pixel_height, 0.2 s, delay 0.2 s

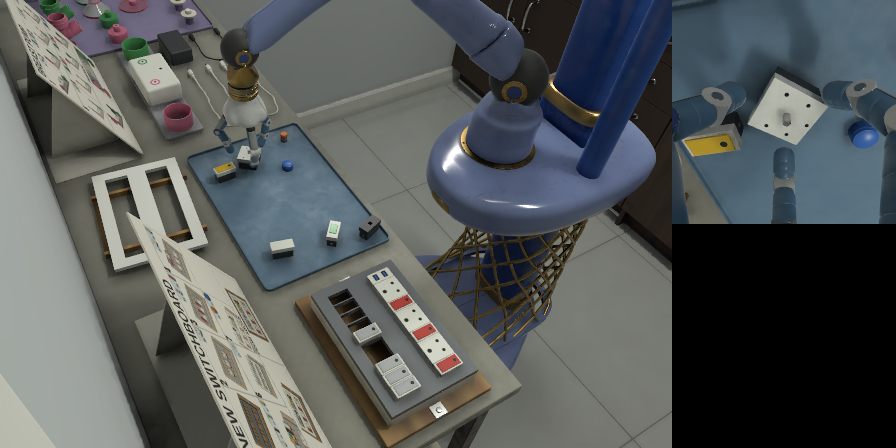R -153 881 1009, 0 100 0, 99 0 -15, 61, tips 0 -38 146, 33 19 146, -34 19 146. Base. Camera 927, 3 74 67, 100 -5 0

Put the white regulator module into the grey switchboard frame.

R247151039500500500499t500500500i500500500m500500500 B500500500
